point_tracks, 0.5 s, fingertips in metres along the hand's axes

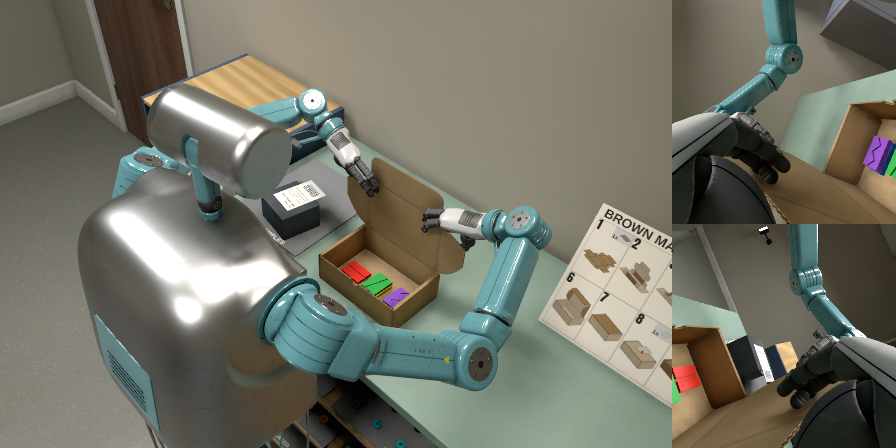R 232 27 1375, -15 31 94, -85 -52 4, 70, tips 15 4 124, 22 89 126, 4 89 125. L 66 -90 1503, 49 74 45, -34 -31 89, 70, tips 15 -4 125, 21 -89 125, 4 -89 125. Base. Camera 1146, 0 -74 -67
0: (462.0, 218.0, 1.262)
1: (461.5, 246.6, 1.373)
2: (425.3, 224.8, 1.376)
3 thumb: (0.015, 0.004, 0.124)
4 index: (0.022, 0.089, 0.126)
5 middle: (0.004, 0.089, 0.125)
10: (337.9, 143.5, 1.450)
11: (356.1, 179.7, 1.543)
12: (370.6, 189.6, 1.463)
13 thumb: (0.015, -0.004, 0.125)
14 index: (0.021, -0.089, 0.125)
15 middle: (0.004, -0.089, 0.125)
base: (0.000, 0.000, 0.000)

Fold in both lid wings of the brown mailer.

0: (453.8, 221.7, 1.256)
1: (450.7, 252.8, 1.365)
2: (423.7, 220.4, 1.377)
4 index: (0.022, 0.090, 0.126)
10: (333.6, 148.5, 1.438)
11: (349.3, 187.7, 1.529)
12: (373.7, 188.6, 1.456)
14 index: (0.021, -0.090, 0.125)
15 middle: (0.004, -0.090, 0.125)
